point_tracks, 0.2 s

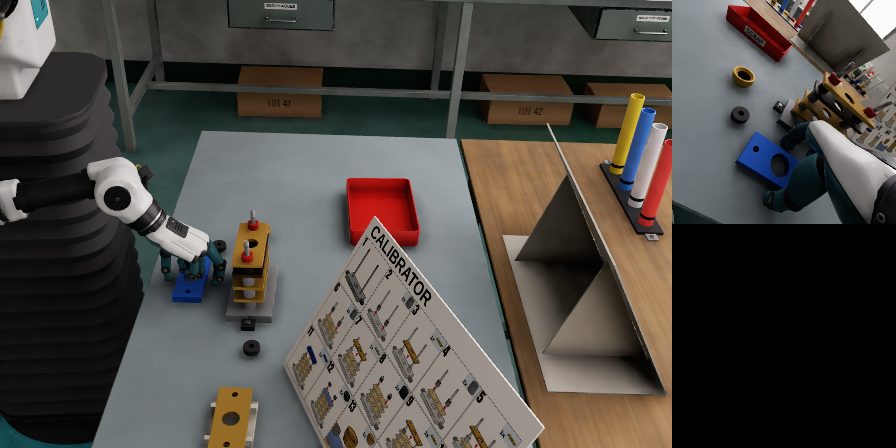R -268 96 1339, -3 81 59, 100 4 0, 72, tips 15 3 125, 23 90 125, 6 90 125, -10 41 62, -22 40 57. Base. Camera 1683, 3 -81 -58
0: (185.1, 222.4, 1.269)
1: (166.6, 273.6, 1.339)
2: (215.8, 275.4, 1.339)
3: (0.015, 0.003, 0.125)
4: (0.023, 0.090, 0.125)
5: (0.006, 0.090, 0.125)
6: (-0.010, 0.041, 0.062)
7: (-0.022, 0.040, 0.057)
base: (0.000, 0.000, 0.000)

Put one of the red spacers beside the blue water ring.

0: (185.1, 222.3, 1.269)
1: (166.8, 273.6, 1.339)
2: (215.6, 275.3, 1.339)
3: (0.015, 0.004, 0.125)
6: (-0.010, 0.041, 0.066)
7: (-0.022, 0.040, 0.059)
